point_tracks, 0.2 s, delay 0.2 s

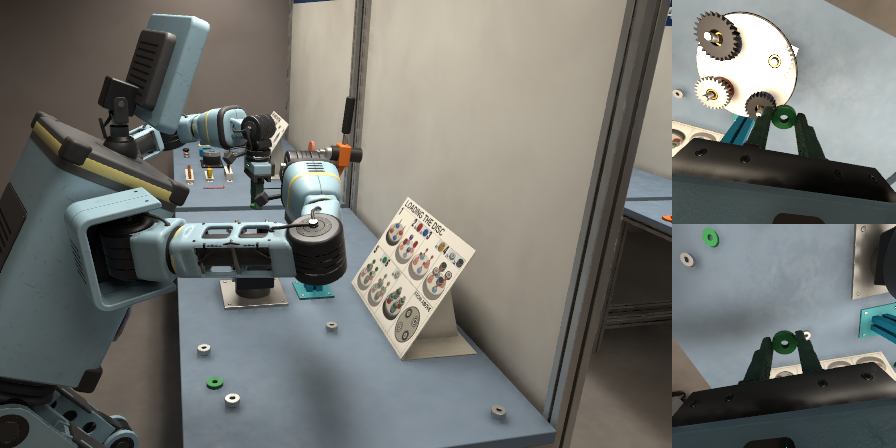R -85 75 1313, -6 95 32, -27 -32 91, 32. L -219 -58 1618, -7 94 32, -37 -33 87, 32. Base. Camera 719, 6 -95 -32
0: (299.4, 205.4, 1.275)
1: (299.6, 261.1, 1.289)
2: (294.7, 252.4, 1.337)
10: (256.6, 159.4, 1.579)
11: (253.2, 199.2, 1.640)
12: (258.0, 204.8, 1.595)
base: (0.000, 0.000, 0.000)

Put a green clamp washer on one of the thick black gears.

0: (293.2, 192.1, 1.290)
1: (292.1, 244.6, 1.319)
2: (290.3, 241.5, 1.338)
10: (266.9, 163.3, 1.554)
11: (265.0, 205.4, 1.602)
12: (266.9, 207.6, 1.584)
